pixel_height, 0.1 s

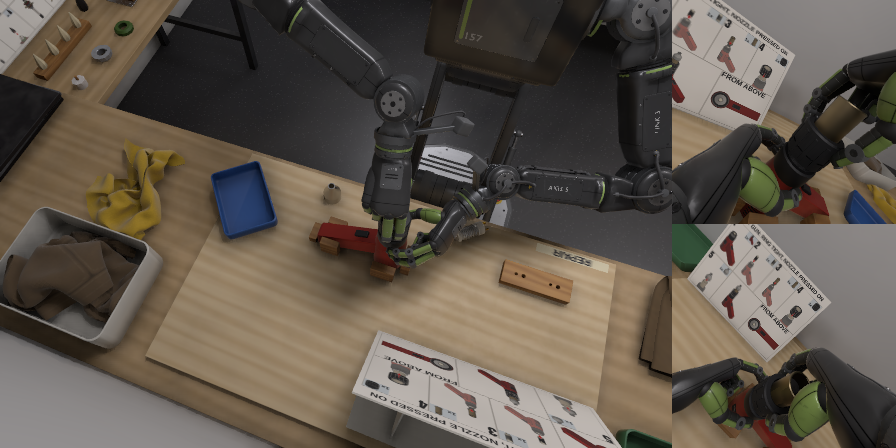R 72 752 361, -1 100 0, -14 0 -99, 49, tips 15 13 124, 24 78 126, 6 76 125, -10 42 56, -22 42 51. L 82 832 362, -93 34 9, 9 0 100, 52, tips 16 -15 124, 24 -82 125, 6 -84 125, -10 -43 56, -22 -42 51. Camera 962, -4 91 42, 100 4 0

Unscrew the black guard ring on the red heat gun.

R392217208501500499506t499496500i501504500m500504500r500500501l500500500 L394235129500500500485t501479496i499510499m501510498r500501500l501501500
